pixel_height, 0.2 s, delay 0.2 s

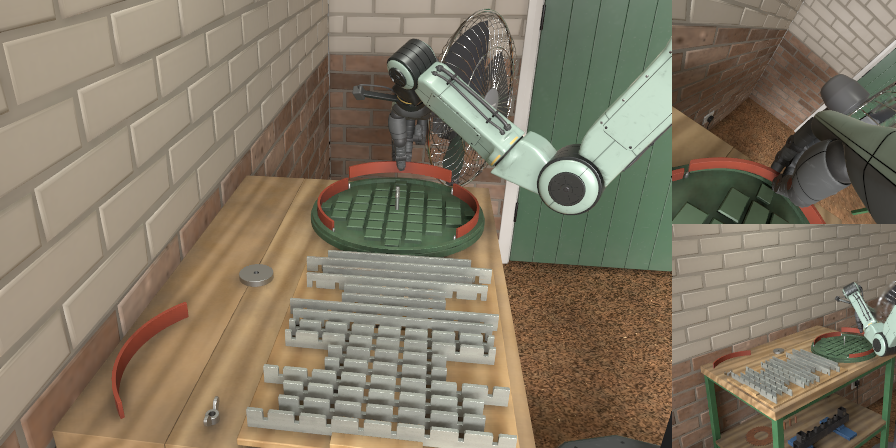R 137 457 1230, 1 100 1, 17 -1 99, 0, tips 19 47 148, 31 64 150, 8 65 150, -14 52 67. Base. Camera 514, 0 44 90, 100 1 0

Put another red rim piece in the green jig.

R401161052510502500501t500518493i498492497m499492496r500500500
